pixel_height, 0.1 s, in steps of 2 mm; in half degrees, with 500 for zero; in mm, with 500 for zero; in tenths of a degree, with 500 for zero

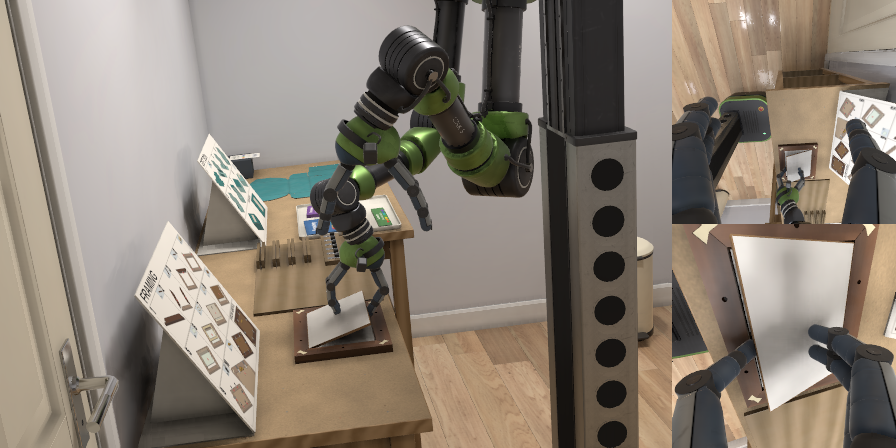R -33 647 1615, -25 97 -2, -97 -25 -6, 50, tips 0 -35 145, 12 33 147, -12 33 146. L 18 345 1175, -2 100 -2, -100 -2 8, 126, tips 0 75 145, 12 -74 147, -12 -74 147. Base. Camera 1502, -3 28 96, 99 11 0

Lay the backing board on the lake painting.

R350300434500500506499t500500500i500500500m500500500 L373221578500500500500 B500500500
